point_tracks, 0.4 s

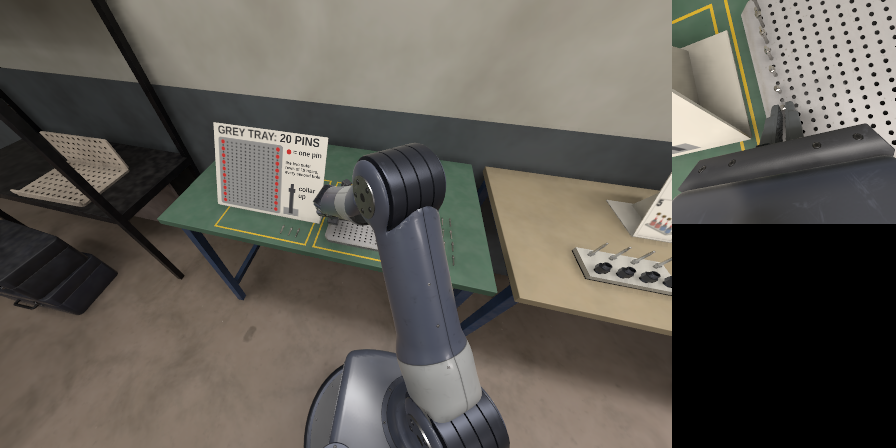R 10 -28 846, 12 16 98, 97 18 -15, 8. Base. Camera 665, 0 -64 -77
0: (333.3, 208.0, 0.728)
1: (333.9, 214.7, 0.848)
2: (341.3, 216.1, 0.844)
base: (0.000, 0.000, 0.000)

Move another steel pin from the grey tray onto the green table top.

0: (333.5, 205.7, 0.720)
1: (334.4, 212.8, 0.839)
2: (341.2, 214.1, 0.836)
